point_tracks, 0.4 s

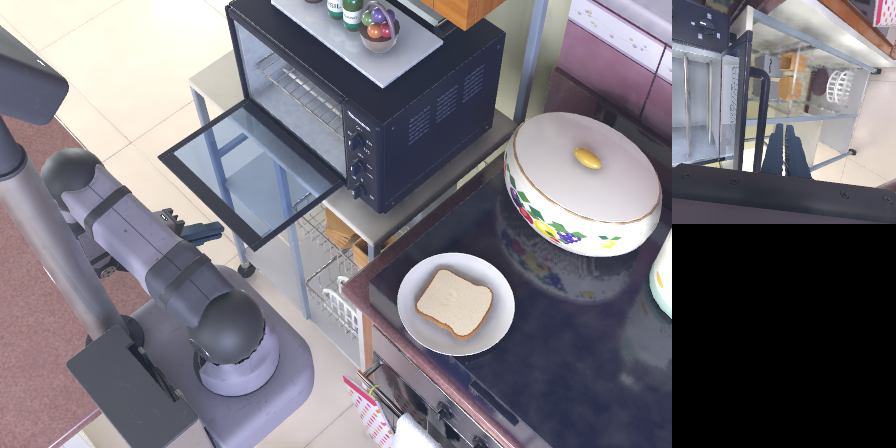R -239 13 1721, 64 -17 75, -38 78 50, 5. Camera 1426, -5 -54 -84
0: (166.5, 241.0, 1.631)
1: (216.0, 224.8, 1.715)
2: (212.1, 234.5, 1.727)

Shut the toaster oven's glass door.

0: (171.2, 240.1, 1.638)
1: (220.3, 223.5, 1.722)
2: (215.9, 234.2, 1.735)
